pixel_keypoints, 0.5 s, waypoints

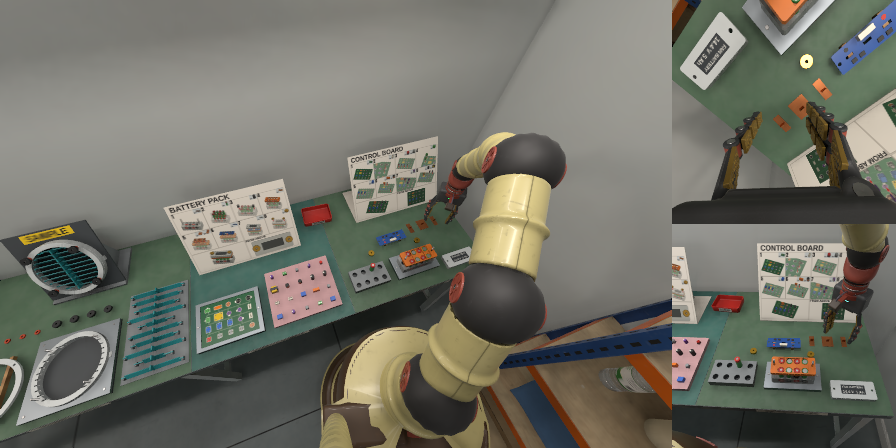R 427 -29 1031, 0 55 83, -93 -30 20, 72. Base. Camera 941, 0 -55 -83

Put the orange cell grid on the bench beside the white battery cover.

R608469467608494484587500455 B500500500
